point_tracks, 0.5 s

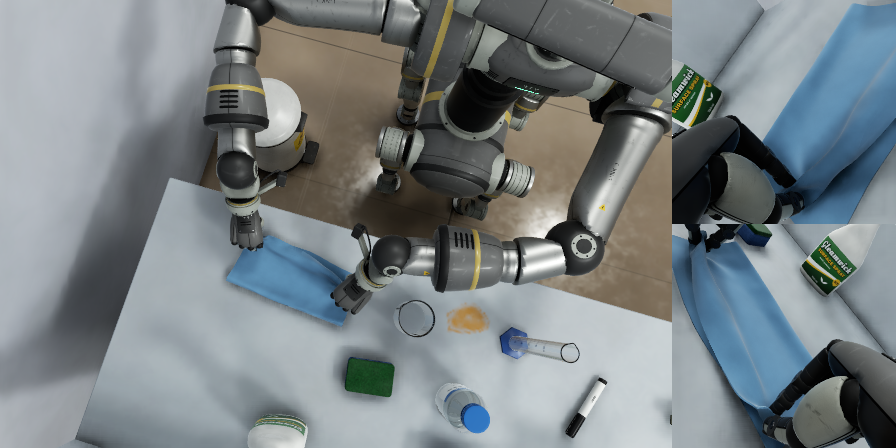R -163 33 1048, -1 22 98, 6 97 -22, 0, tips 13 31 104, 14 43 105, 5 38 55, -9 35 49, -18 35 45. L 19 141 1031, 0 17 99, 73 -67 12, 0, tips 12 -31 104, 14 -44 105, 6 -37 55, -9 -35 49, -18 -34 45. Camera 1059, 0 -17 -99
0: (249.1, 226.5, 0.931)
1: (258.3, 233.7, 1.050)
2: (258.5, 243.0, 1.046)
3: (0.013, 0.031, 0.104)
4: (0.014, 0.043, 0.105)
5: (0.005, 0.038, 0.055)
6: (-0.009, 0.035, 0.049)
7: (-0.018, 0.035, 0.045)
10: (345.6, 288.3, 0.912)
11: (347.6, 287.3, 1.032)
12: (340.7, 293.8, 1.030)
13: (0.012, -0.031, 0.104)
14: (0.014, -0.044, 0.105)
15: (0.006, -0.037, 0.055)
16: (-0.009, -0.035, 0.049)
17: (-0.018, -0.034, 0.045)

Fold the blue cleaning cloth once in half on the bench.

0: (249.0, 226.6, 0.931)
1: (258.2, 233.8, 1.050)
2: (258.5, 243.1, 1.046)
3: (0.013, 0.037, 0.102)
4: (0.015, 0.037, 0.103)
7: (-0.018, 0.035, 0.044)
10: (344.9, 288.9, 0.901)
11: (347.1, 287.8, 1.020)
12: (340.0, 294.5, 1.018)
13: (0.013, -0.037, 0.102)
14: (0.015, -0.038, 0.103)
